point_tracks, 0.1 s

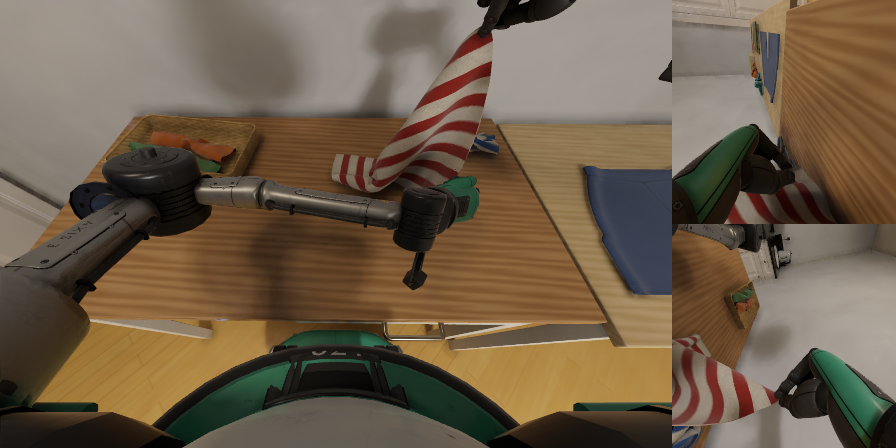R 199 -261 297, -3 -25 97, -96 -26 -10, 0, tips 8 43 124, 18 45 123, 6 44 64, -10 43 56, -22 42 51. L 205 -52 463, 1 -32 95, -100 -3 0, 0, tips 15 -37 126, 17 -51 125, 7 -45 63, -10 -43 56, -22 -41 51. Base. Head 0 52. Camera 1284, 0 -52 -86
0: (586.5, -63.9, 0.181)
1: (491.6, 28.4, 0.298)
2: (478.1, 23.2, 0.296)
3: (0.008, 0.043, 0.124)
4: (0.018, 0.045, 0.123)
5: (0.006, 0.044, 0.064)
6: (-0.010, 0.043, 0.056)
7: (-0.022, 0.042, 0.051)
10: (466.2, 214.9, 0.349)
11: (429.6, 197.8, 0.463)
12: (439.3, 198.2, 0.463)
13: (0.015, -0.037, 0.126)
14: (0.017, -0.051, 0.125)
15: (0.007, -0.045, 0.063)
16: (-0.010, -0.043, 0.056)
17: (-0.022, -0.041, 0.051)
base: (0.000, 0.000, 0.000)
head: (-0.001, 0.906)

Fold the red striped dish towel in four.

0: (585.4, -63.3, 0.181)
1: (491.7, 28.6, 0.298)
2: (478.0, 23.7, 0.296)
3: (0.015, 0.051, 0.122)
4: (0.018, 0.039, 0.122)
6: (-0.011, 0.043, 0.056)
7: (-0.021, 0.042, 0.052)
10: (452.3, 213.8, 0.338)
11: (417.8, 197.7, 0.452)
12: (427.9, 198.0, 0.452)
13: (0.017, -0.061, 0.117)
14: (0.021, -0.032, 0.118)
15: (0.007, -0.044, 0.063)
17: (-0.021, -0.041, 0.051)
head: (0.000, 0.905)
